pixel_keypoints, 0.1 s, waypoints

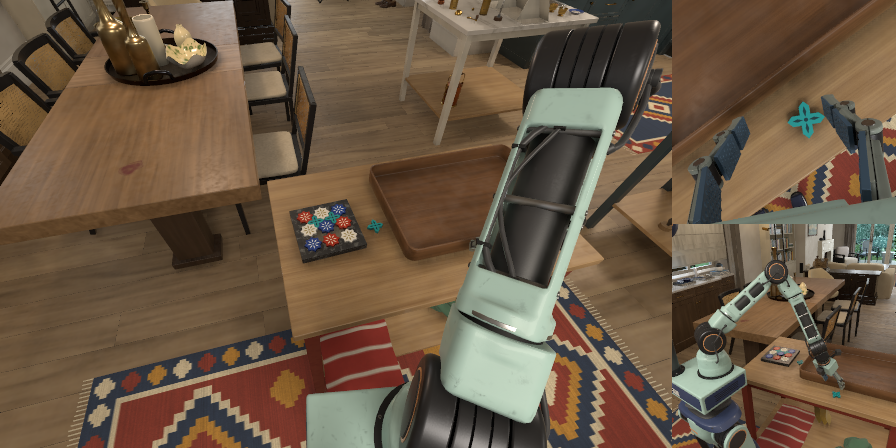R 434 67 846, 6 22 97, 99 10 -9, 90. Base. Camera 762, 0 -65 -76

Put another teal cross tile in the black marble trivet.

R677540532638543530678553524 B500500500
